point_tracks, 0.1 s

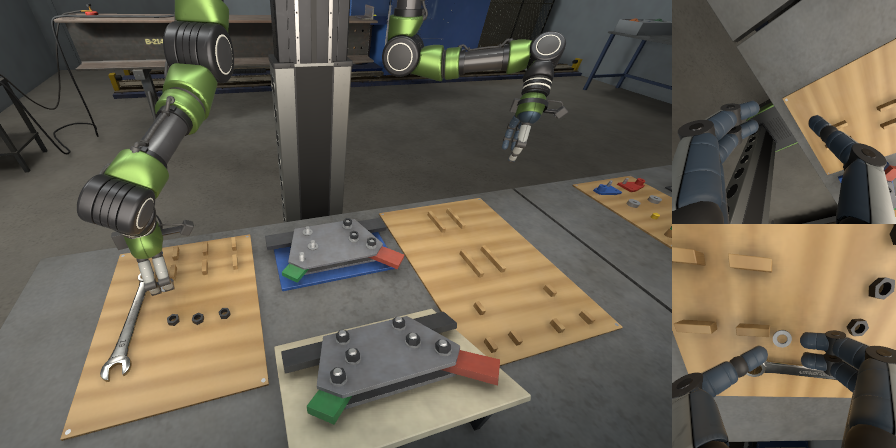R -352 113 647, -1 80 60, 45 54 -71, 32, tips 0 -25 130, 12 24 130, -12 24 130. L 477 -199 860, -4 77 64, -31 60 -74, 55, tips 0 37 146, 12 -35 146, -12 -36 146. Base. Camera 537, 4 -77 -63
0: (142.1, 232.2, 0.575)
1: (162.0, 269.9, 0.666)
2: (163.6, 286.8, 0.629)
3: (0.000, -0.025, 0.130)
4: (0.012, 0.024, 0.130)
5: (-0.012, 0.024, 0.130)
10: (529.6, 105.2, 0.783)
11: (512.0, 155.7, 0.832)
12: (509.2, 144.0, 0.888)
13: (0.000, 0.037, 0.146)
14: (0.012, -0.035, 0.146)
15: (-0.012, -0.036, 0.146)
base: (0.000, 0.000, 0.000)

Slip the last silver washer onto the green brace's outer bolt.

0: (144.6, 242.7, 0.584)
1: (163.4, 276.2, 0.678)
2: (165.4, 294.0, 0.642)
4: (0.012, 0.025, 0.131)
10: (529.7, 105.4, 0.783)
11: (512.2, 156.0, 0.831)
12: (509.3, 144.1, 0.887)
